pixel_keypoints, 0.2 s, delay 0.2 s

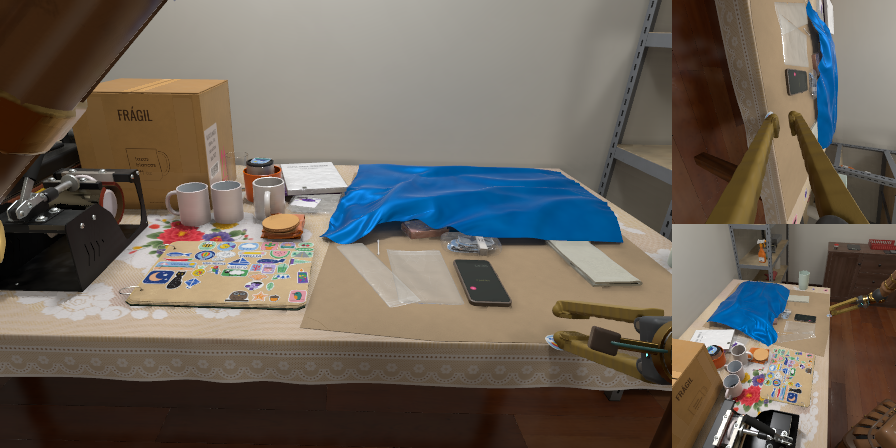R 361 156 668, 1 10 99, 1 -99 10, 20. Camera 462, 1 -91 -41

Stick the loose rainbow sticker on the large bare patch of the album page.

R782721504731710505731667503
